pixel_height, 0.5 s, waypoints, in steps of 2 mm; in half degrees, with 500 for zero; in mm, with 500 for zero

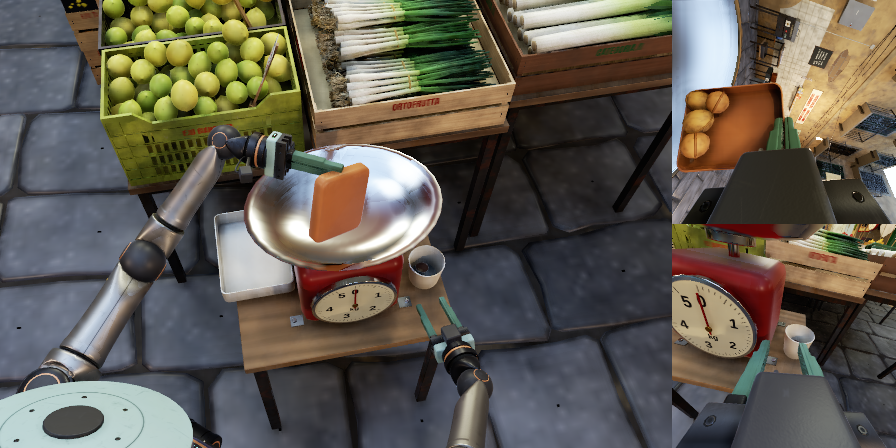R 199 1259 615, -24 34 91, 95 -8 29, 41. L -7 947 749, 95 2 -30, 13 -93 34, 2. Camera 1983, -1 83 55, 100 1 0

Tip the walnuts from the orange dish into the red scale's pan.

R431306362500500500500 L322157514473506479498
